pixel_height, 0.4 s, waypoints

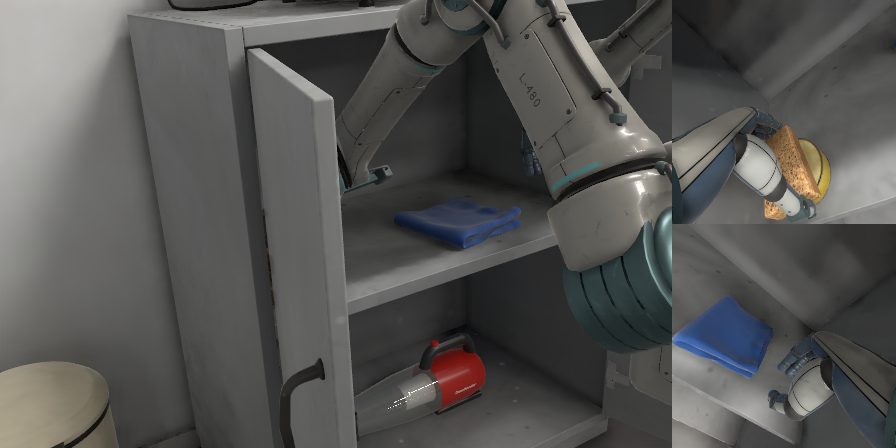R 338 383 1188, -1 100 0, -46 0 89, 30, tips 15 25 122, 21 70 123, 4 70 123, -12 70 120, -27 72 108. L -81 425 981, -8 99 11, 61 13 -78, 93, tips 16 14 121, 21 -107 118, 4 -108 122, -13 -108 118, -28 -98 100. Camera 492, -2 36 93, 100 7 0

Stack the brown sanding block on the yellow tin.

R540171108500499500499t499501500i500500500m500500500r500500500l500500500 L302255064499500500498t496480502i500514504m500509502r500507503l500500500
